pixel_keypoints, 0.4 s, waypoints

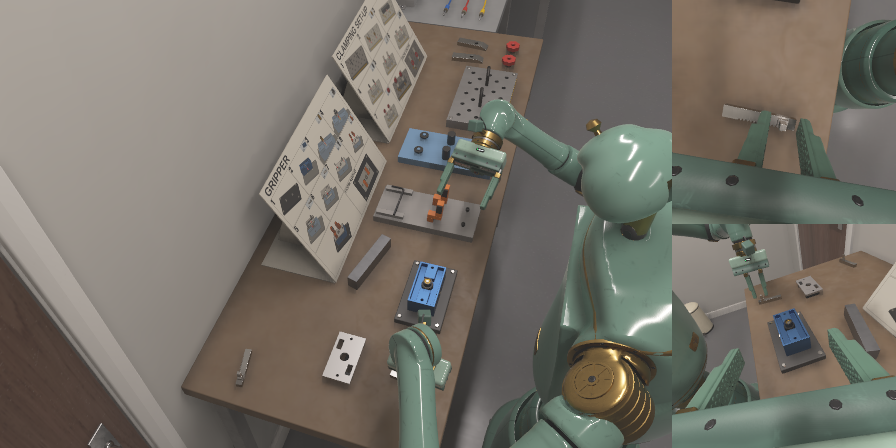R 279 -61 1399, -43 88 -21, -87 -34 36, 90. L 174 308 1273, 18 44 88, 89 30 -34, 29. Base. Camera 1219, -7 -65 -76

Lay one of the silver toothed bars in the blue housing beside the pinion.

R645388500 L581708505596737504574723504 B500500500
